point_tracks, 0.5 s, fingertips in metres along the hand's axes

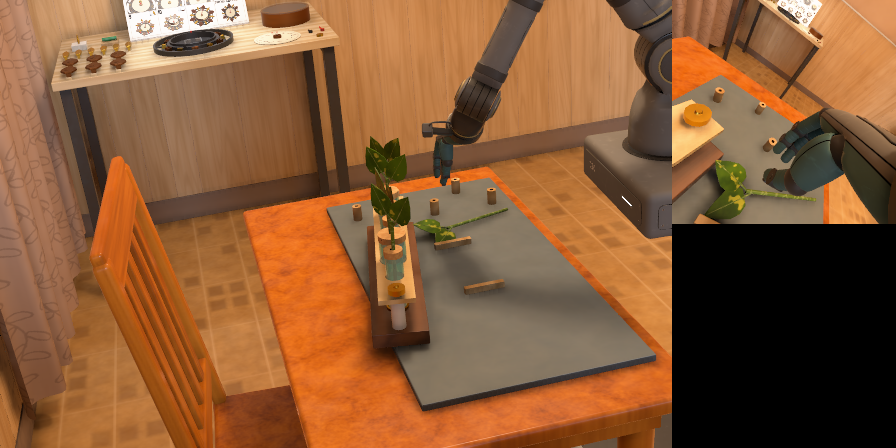R 196 -89 1773, -10 89 44, -10 -45 89, 19, tips 12 24 104, 18 55 105, 3 55 105. Base. Camera 845, -11 -89 -43
0: (450.3, 114.0, 1.721)
1: (442.7, 179.1, 1.756)
2: (438.7, 170.8, 1.790)
3 thumb: (0.012, 0.024, 0.104)
4 index: (0.018, 0.055, 0.105)
5 middle: (0.003, 0.055, 0.105)
base: (0.000, 0.000, 0.000)

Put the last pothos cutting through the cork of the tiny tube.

0: (452.7, 136.1, 1.758)
1: (457.5, 199.5, 1.792)
2: (446.5, 192.7, 1.824)
5 middle: (0.003, 0.054, 0.105)
